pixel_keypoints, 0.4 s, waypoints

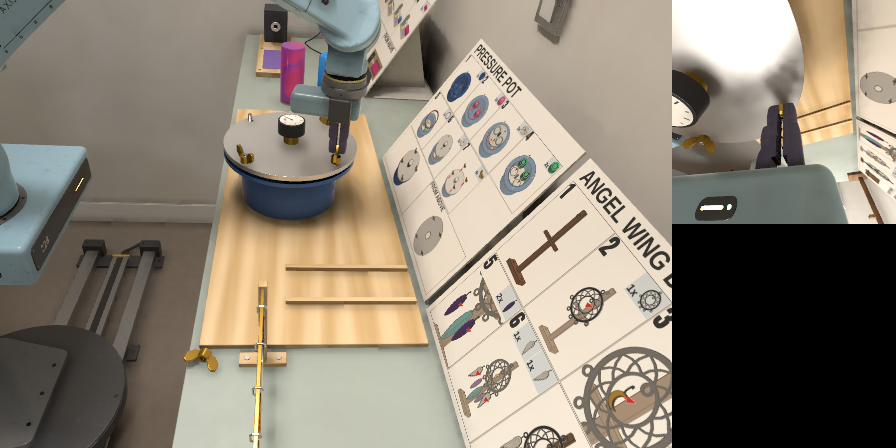R 5 -128 832, -8 79 60, 99 15 -7, 3. Base. Camera 549, 8 -79 -60

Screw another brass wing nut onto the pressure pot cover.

R511274499499379501509384496 B500500500
